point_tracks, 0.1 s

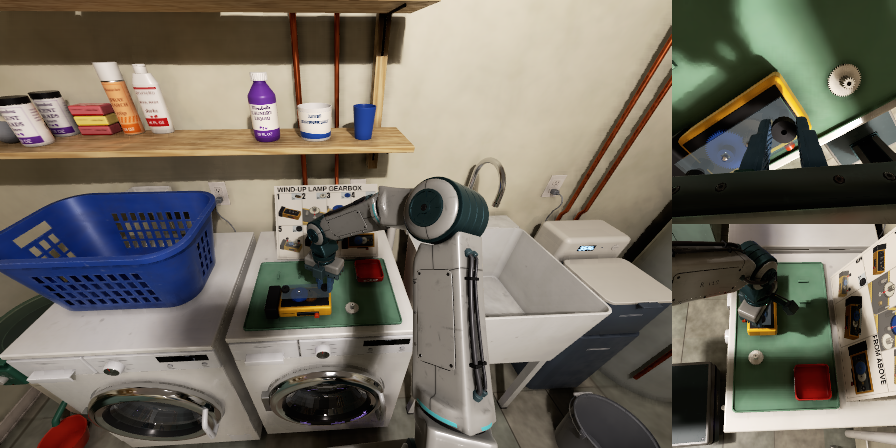R -35 198 803, 0 82 57, 90 24 -35, 24. Base. Camera 717, 0 -82 -57
0: (323.1, 257.2, 0.734)
1: (318.0, 282.9, 0.810)
2: (330.3, 287.5, 0.795)
base: (0.000, 0.000, 0.000)

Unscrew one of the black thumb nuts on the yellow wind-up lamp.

0: (323.5, 257.8, 0.735)
1: (319.6, 284.1, 0.809)
2: (329.3, 287.3, 0.798)
